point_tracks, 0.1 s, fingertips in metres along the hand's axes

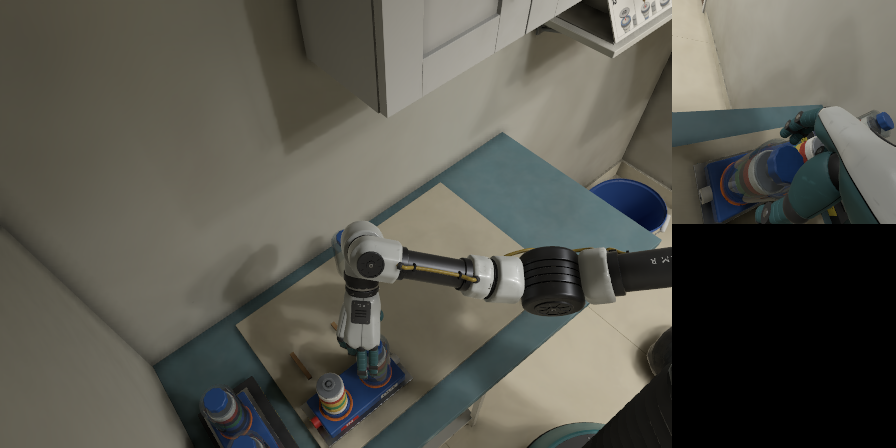R 68 235 986, 11 59 80, -14 81 -58, 81, tips 15 -1 125, 23 95 125, 7 95 126, -10 40 66, -21 39 60. Base. Camera 1965, -12 -59 -80
0: (366.6, 318.8, 0.890)
1: (373.2, 322.5, 1.015)
2: (367.8, 372.4, 0.957)
3 thumb: (0.015, -0.001, 0.125)
4 index: (0.023, 0.095, 0.125)
5 middle: (0.007, 0.095, 0.126)
6 ring: (-0.010, 0.040, 0.066)
7 little: (-0.021, 0.039, 0.060)
base: (0.000, 0.000, 0.000)

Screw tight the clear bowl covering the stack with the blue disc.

0: (366.6, 318.4, 0.891)
1: (373.4, 322.2, 1.015)
2: (367.9, 372.0, 0.957)
5 middle: (0.007, 0.095, 0.125)
6 ring: (-0.010, 0.040, 0.065)
